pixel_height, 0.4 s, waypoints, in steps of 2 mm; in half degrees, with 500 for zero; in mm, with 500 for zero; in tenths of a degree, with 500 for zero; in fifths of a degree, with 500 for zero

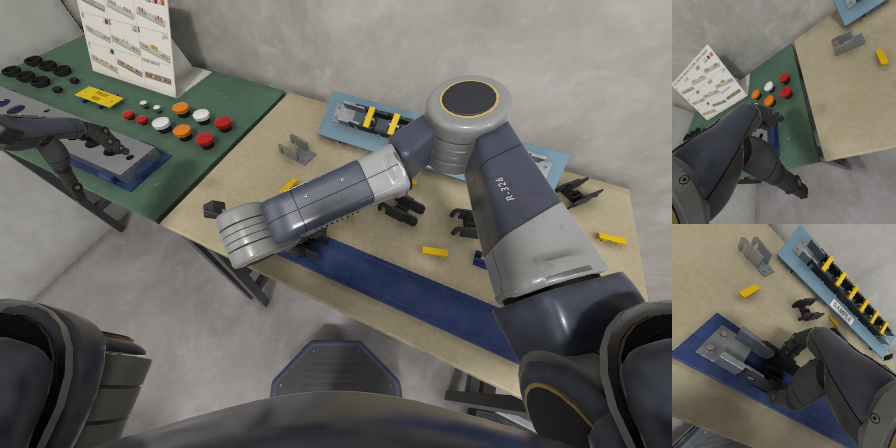R -71 487 266, 2 100 -1, 42 0 91, 51, tips 15 14 124, 24 79 125, 6 79 125, -10 43 56, -22 42 51. L -436 349 333, 0 100 0, -18 0 -98, 96, tips 15 12 123, 21 -106 124, 4 -106 125, -13 -107 122, -28 -104 102. Base. Head 0 58. Camera 1379, 0 85 53, 100 0 0

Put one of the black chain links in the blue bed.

R302239443499500501485t501520497i499490499m500489498r500499500l500500500 L100169516 B500500500 E499499
